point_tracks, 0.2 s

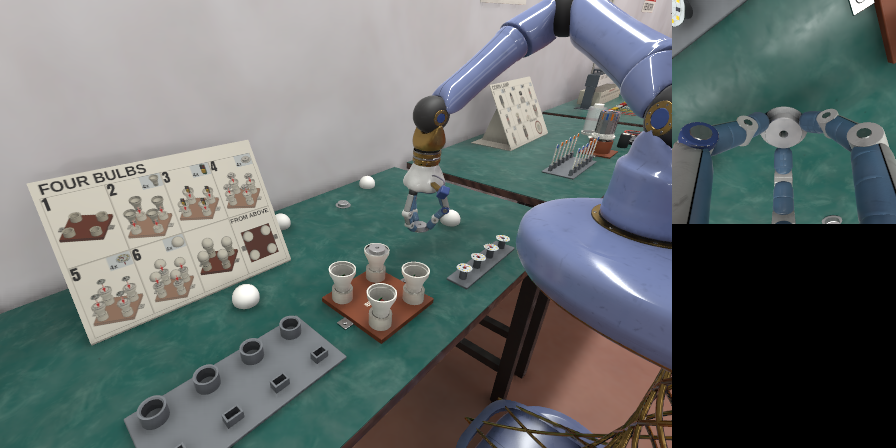R 199 -4 871, 1 88 48, -95 -13 27, 32, tips 0 -24 146, 21 12 146, -21 11 146. Base. Camera 491, -2 -88 -47
0: (423.7, 173.8, 0.813)
1: (429.8, 222.7, 0.864)
2: (407.5, 219.9, 0.878)
3: (0.000, -0.024, 0.146)
4: (0.021, 0.012, 0.146)
5: (-0.021, 0.011, 0.146)
base: (0.000, 0.000, 0.000)

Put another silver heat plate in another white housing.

0: (423.0, 177.1, 0.763)
1: (426.4, 228.6, 0.814)
2: (409.2, 226.4, 0.824)
3: (0.000, -0.022, 0.146)
4: (0.018, 0.010, 0.145)
5: (-0.018, 0.010, 0.145)
